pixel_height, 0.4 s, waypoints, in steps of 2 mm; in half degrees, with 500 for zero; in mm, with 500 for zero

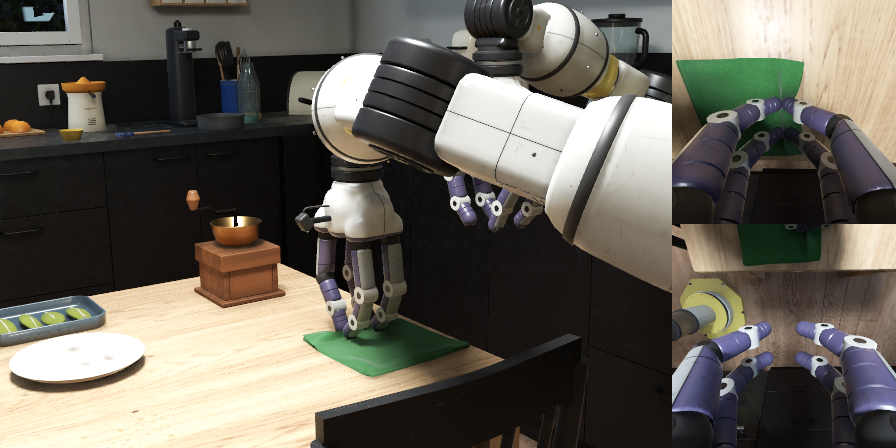R 269 300 1430, 0 100 0, -54 0 84, 39, tips 29 -32 234, 29 33 235, -29 33 235, -29 -33 235. L 29 454 1341, 0 100 0, -54 0 84, 0, tips 29 9 236, 29 -16 236, -29 -11 236, -29 13 236. Camera 1232, 0 21 98, 100 2 0

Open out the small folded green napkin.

R494213466500500500501t500500500i500500500m500500500r500500500 L359319388500500500500t500474487i500536482m500538480r500463480
